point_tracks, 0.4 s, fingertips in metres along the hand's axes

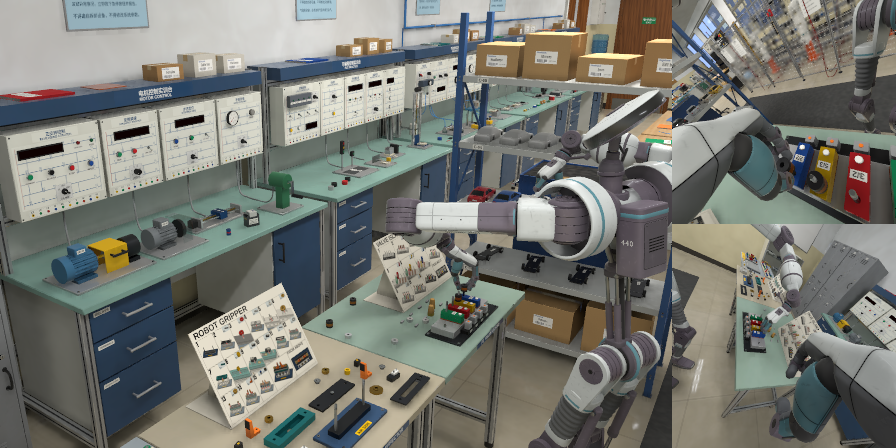R 883 -110 2634, 0 94 34, -93 12 -34, 22, tips 24 29 133, 25 88 135, 9 54 92. L 501 240 2463, 0 94 34, -98 6 -17, 17, tips 21 -39 153, 34 -77 154, 8 -76 154. Base. Camera 1169, 0 -94 -34
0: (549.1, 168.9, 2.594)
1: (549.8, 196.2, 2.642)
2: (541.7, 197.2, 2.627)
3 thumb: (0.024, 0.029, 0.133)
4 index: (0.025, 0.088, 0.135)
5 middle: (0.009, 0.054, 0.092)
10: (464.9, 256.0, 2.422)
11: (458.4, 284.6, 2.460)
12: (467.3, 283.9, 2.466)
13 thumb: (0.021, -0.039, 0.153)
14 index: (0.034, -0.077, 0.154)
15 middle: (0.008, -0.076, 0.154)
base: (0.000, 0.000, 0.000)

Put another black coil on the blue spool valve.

0: (549.1, 168.8, 2.594)
1: (549.8, 196.1, 2.641)
2: (541.6, 197.1, 2.627)
3 thumb: (0.025, 0.029, 0.133)
10: (464.7, 258.7, 2.426)
11: (460.0, 287.1, 2.465)
12: (465.3, 286.7, 2.469)
13 thumb: (0.022, -0.055, 0.148)
14 index: (0.032, -0.068, 0.151)
15 middle: (0.008, -0.068, 0.151)
